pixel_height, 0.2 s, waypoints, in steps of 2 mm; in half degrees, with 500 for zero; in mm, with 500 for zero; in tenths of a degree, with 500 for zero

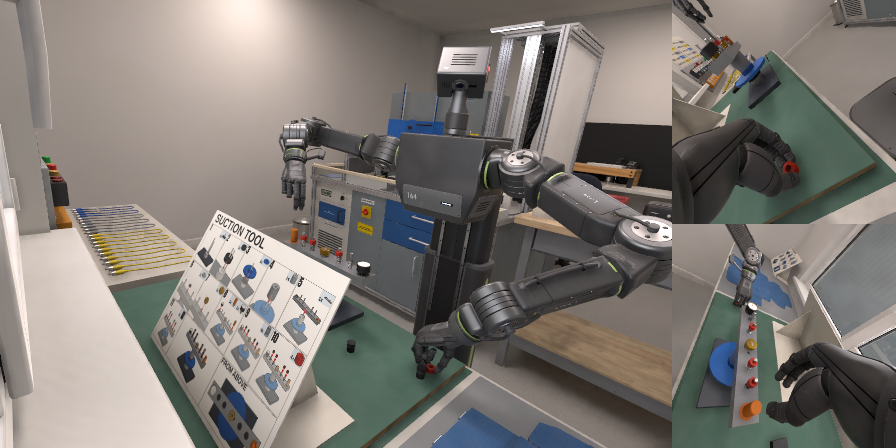R -86 211 924, 0 100 0, 13 0 -99, 26, tips 12 20 105, 20 58 105, 5 59 106, -8 34 55, -18 33 49. L 229 447 599, 0 100 0, 76 0 -65, 12, tips 13 -26 105, 20 -50 105, 5 -51 105, -8 -34 52, -18 -33 48. Base. Camera 1273, 2 27 96, 100 -8 0

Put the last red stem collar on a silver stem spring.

R297203531500500500499t500500500i500499500r500500500l500500500 L432359419500500500488t500495499i500502499m500503499r500500500l500500500 B500500500
